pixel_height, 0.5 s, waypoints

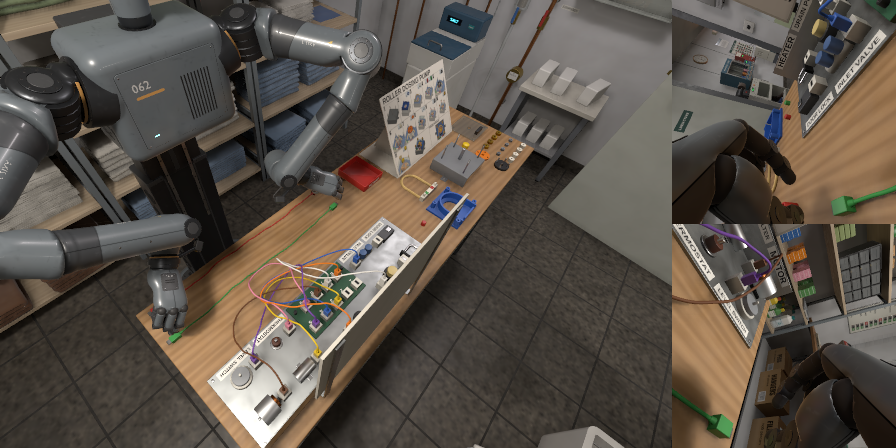R -340 773 270, -36 81 -46, 59 -19 -78, 10, tips 17 28 124, 25 65 125, 6 44 75, -13 40 66. L 47 771 709, 33 82 48, -93 18 33, 10, tips 17 -28 124, 25 -65 125, 6 -44 75, -13 -41 67. Base. Camera 858, 6 79 60, 100 -8 0

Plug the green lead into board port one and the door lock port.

R166325075495500505501t499500500i500500500m500500500r500500500 L331193072507500496501t500500500i500500500m500501500r500500500 B500500500
